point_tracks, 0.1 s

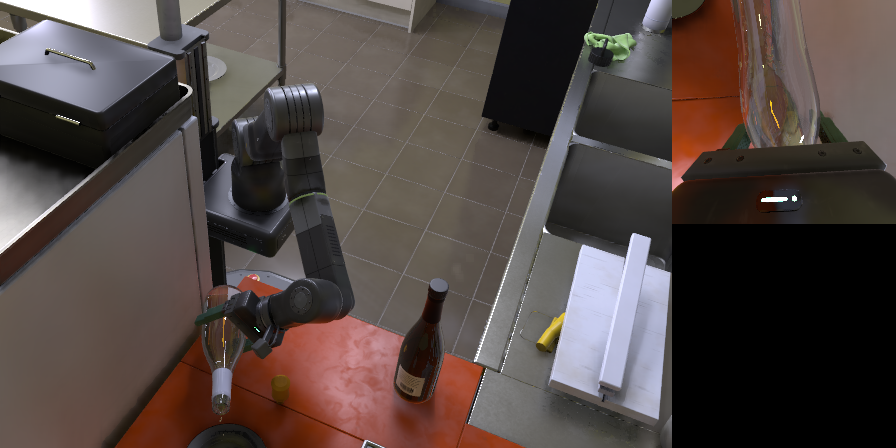R -222 207 1237, -81 34 47, -56 -69 -46, 79. Camera 1106, 7 -73 -68
0: (265.5, 316.3, 1.180)
1: (233.2, 349.5, 1.260)
2: (199.2, 316.9, 1.214)

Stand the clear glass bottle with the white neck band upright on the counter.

0: (265.6, 308.9, 1.170)
1: (231.3, 348.6, 1.237)
2: (200.6, 315.7, 1.205)
